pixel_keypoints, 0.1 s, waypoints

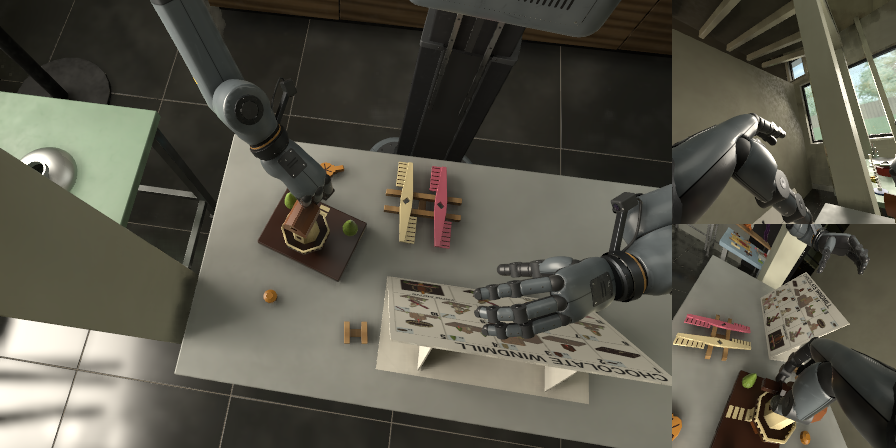R -43 -60 834, 6 33 94, 73 63 -27, 8, tips 17 29 123, 25 63 125, 6 45 63, -14 43 56. L 215 82 596, -83 11 55, 51 -26 82, 96, tips 17 13 122, 29 -106 123, 6 -107 125, -18 -107 121. Base. Camera 957, -2 -31 -95

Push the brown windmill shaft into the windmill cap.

R466411498471450497479460500t503515496i499486495m500499500r500500500 L762584502668567500650615499m500500500 B501500500
